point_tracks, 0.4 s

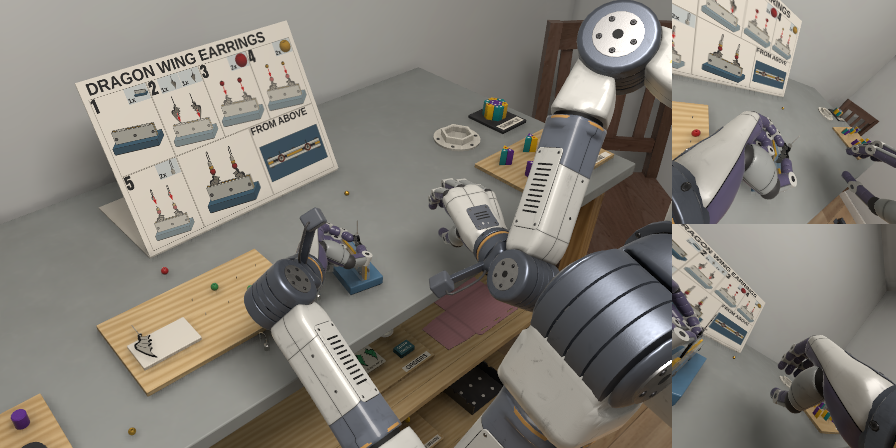R 164 -9 1036, -20 8 98, -22 -98 4, 30, tips 15 24 124, 21 69 125, 4 69 125, -12 70 122, -27 72 109. L 38 32 1027, 81 3 59, 51 48 -71, 11, tips 17 -28 106, 18 -64 108, 6 -44 68, -10 -41 60, -21 -40 54. Base. Camera 715, 0 -80 -60
0: (470.7, 209.0, 0.919)
1: (443.6, 232.4, 1.035)
2: (436.5, 201.5, 1.037)
3: (0.015, 0.024, 0.124)
4: (0.021, 0.069, 0.125)
5: (0.004, 0.069, 0.125)
6: (-0.012, 0.070, 0.122)
7: (-0.027, 0.072, 0.109)
10: (294.1, 242.9, 0.956)
11: (364.6, 248.9, 1.016)
12: (354.1, 238.9, 1.038)
13: (0.017, -0.028, 0.106)
14: (0.018, -0.064, 0.108)
15: (0.006, -0.044, 0.068)
16: (-0.010, -0.041, 0.060)
17: (-0.021, -0.040, 0.054)
base: (0.000, 0.000, 0.000)

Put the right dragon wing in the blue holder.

0: (471.1, 208.8, 0.919)
1: (443.9, 232.2, 1.035)
2: (436.8, 201.2, 1.037)
6: (-0.012, 0.071, 0.122)
10: (294.0, 249.2, 0.962)
11: (364.2, 252.1, 1.022)
12: (354.7, 243.1, 1.042)
13: (0.017, -0.030, 0.105)
14: (0.018, -0.060, 0.106)
15: (0.006, -0.044, 0.067)
16: (-0.010, -0.041, 0.059)
